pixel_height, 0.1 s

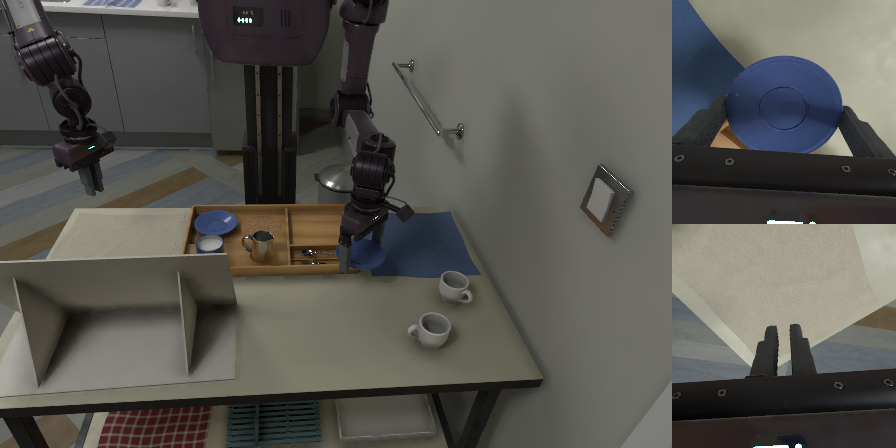R -498 594 915, 0 100 0, -41 0 -91, 11. L 100 662 818, 0 100 0, -62 0 -78, 109. Base. Camera 758, 4 58 81, 100 -7 0

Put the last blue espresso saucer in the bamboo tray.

R093187163 L349243096500500500494 B500500500
